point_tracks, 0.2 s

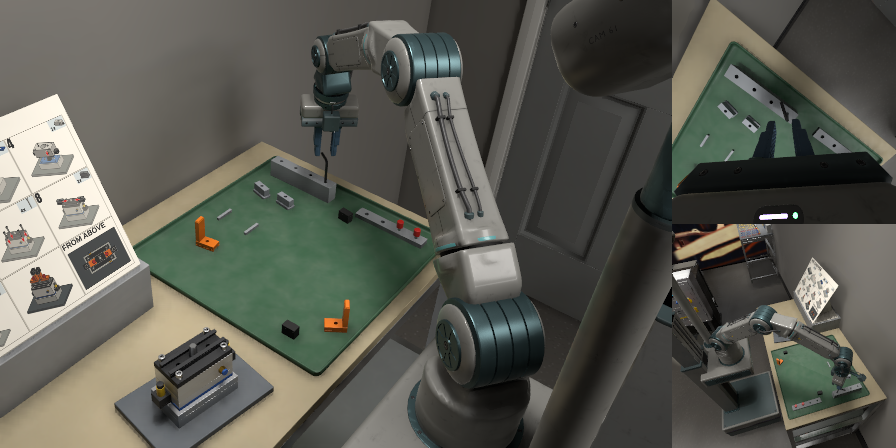R -22 -155 1482, -9 71 70, 99 -2 14, 22. Base. Camera 922, 8 -78 -62
0: (329.2, 99.4, 1.399)
1: (314.3, 147.8, 1.479)
2: (334.5, 147.8, 1.485)
base: (0.000, 0.000, 0.000)

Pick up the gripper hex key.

0: (331.2, 100.1, 1.411)
1: (316.8, 151.9, 1.481)
2: (336.3, 150.1, 1.492)
